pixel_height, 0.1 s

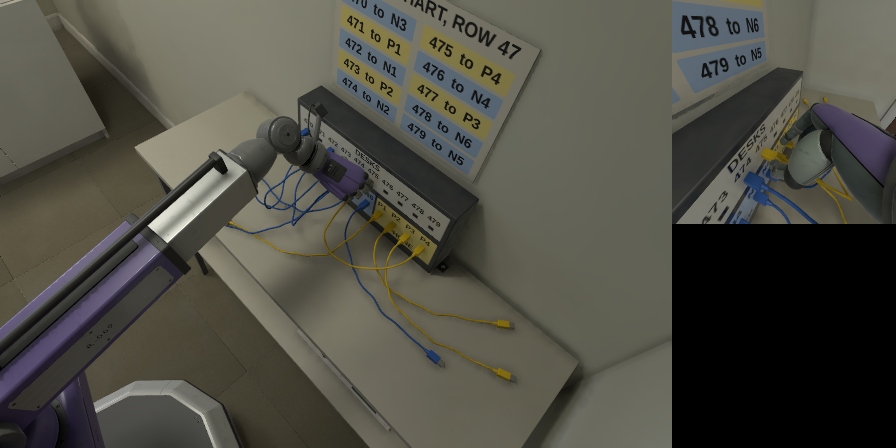R 93 688 591, 39 80 46, 77 -1 -64, 10, tips 15 28 122, 15 69 123, 6 36 87, -8 32 78, -18 32 70. Base. Camera 873, 4 82 56, 100 -5 0

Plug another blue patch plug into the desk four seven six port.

R341178190501478500498t500504499i500498499m500500500r500500500l500500501 B500500500
